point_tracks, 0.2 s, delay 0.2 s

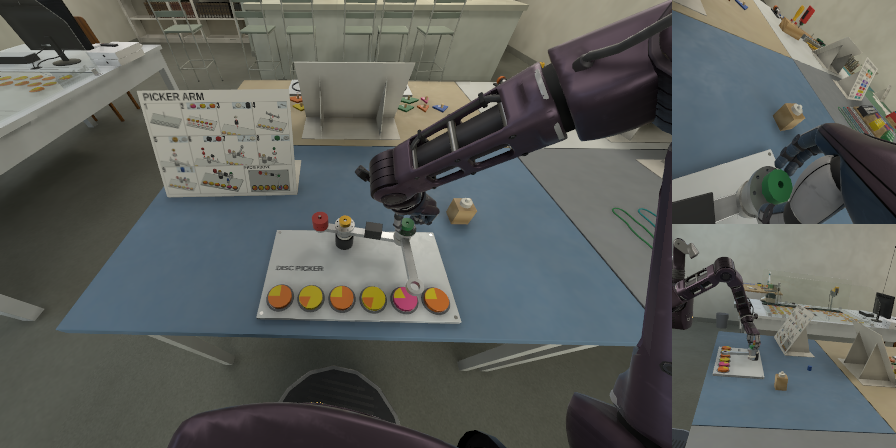R 159 -3 499, 0 63 77, 86 -40 32, 36, tips 12 15 104, 20 63 105, 5 64 105, -9 34 51, -19 33 46. Base. Camera 513, 0 -63 -78
0: (422.2, 179.6, 0.406)
1: (396.5, 226.8, 0.490)
2: (415.5, 216.9, 0.508)
3: (0.012, 0.015, 0.104)
4: (0.020, 0.063, 0.105)
5: (0.005, 0.064, 0.105)
6: (-0.009, 0.034, 0.051)
7: (-0.019, 0.033, 0.046)
base: (0.000, 0.000, 0.000)

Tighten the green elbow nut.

0: (422.1, 179.6, 0.407)
1: (406.4, 231.6, 0.482)
2: (405.7, 212.7, 0.517)
6: (-0.009, 0.034, 0.054)
7: (-0.018, 0.033, 0.050)
